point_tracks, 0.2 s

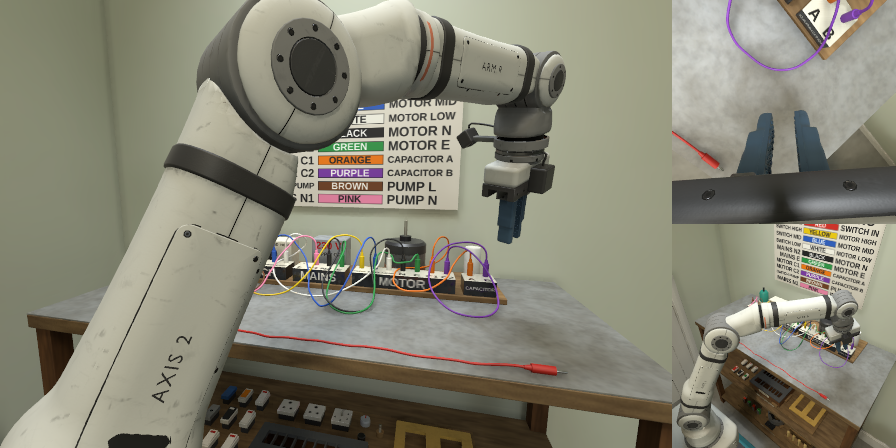R 279 13 537, 10 91 40, 76 -33 56, 17. Camera 248, 0 -99 -14
0: (517.4, 157.6, 0.489)
1: (502.9, 235.3, 0.527)
2: (513.7, 227.4, 0.548)

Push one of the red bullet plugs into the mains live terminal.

0: (504.2, 158.6, 0.476)
1: (501.5, 240.8, 0.501)
2: (509.9, 231.9, 0.525)
